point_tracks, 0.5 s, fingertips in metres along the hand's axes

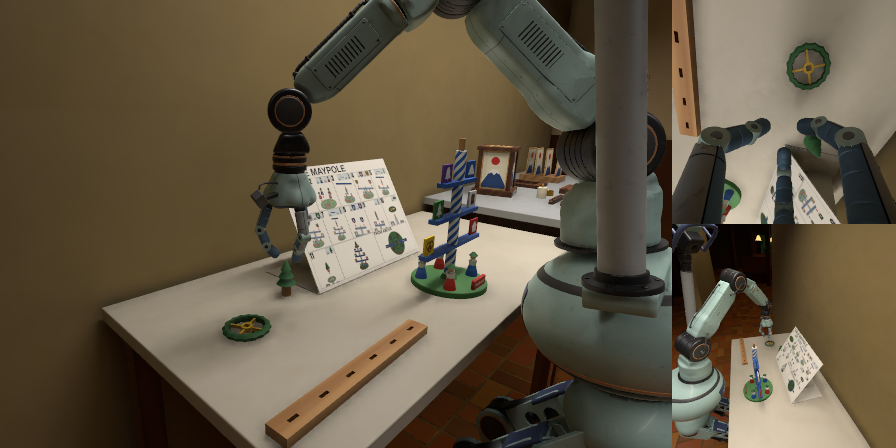R -87 50 753, -3 96 28, -55 -25 79, 36, tips 0 -26 147, 22 13 146, -22 13 147. Base. Camera 393, 2 -96 -26
0: (288.6, 186.2, 0.719)
1: (295.6, 254.2, 0.730)
2: (281.8, 245.2, 0.775)
3 thumb: (0.000, -0.026, 0.147)
4 index: (0.022, 0.013, 0.146)
5 middle: (-0.022, 0.013, 0.147)
base: (0.000, 0.000, 0.000)

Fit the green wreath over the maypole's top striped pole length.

0: (243.4, 220.1, 0.695)
1: (250.7, 290.3, 0.704)
2: (240.5, 278.9, 0.750)
